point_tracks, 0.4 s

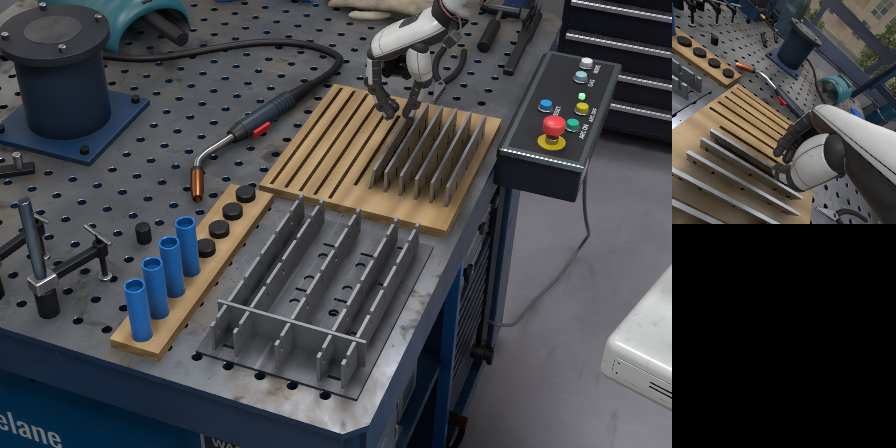R 112 -205 1883, 4 78 62, -93 -21 32, 10, tips 21 51 177, 34 82 178, 9 82 178, -14 57 94, -31 55 85. Base. Camera 1129, 0 -77 -63
0: (398.4, 46.2, 1.809)
1: (406.5, 108.1, 1.879)
2: (390.6, 105.2, 1.888)
3: (0.021, 0.051, 0.177)
4: (0.034, 0.082, 0.178)
5: (0.009, 0.082, 0.178)
6: (-0.014, 0.057, 0.094)
7: (-0.031, 0.055, 0.085)
base: (0.000, 0.000, 0.000)

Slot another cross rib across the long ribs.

0: (397.5, 47.8, 1.809)
1: (405.5, 109.6, 1.879)
2: (389.9, 106.7, 1.888)
3: (0.021, 0.051, 0.176)
7: (-0.030, 0.055, 0.085)
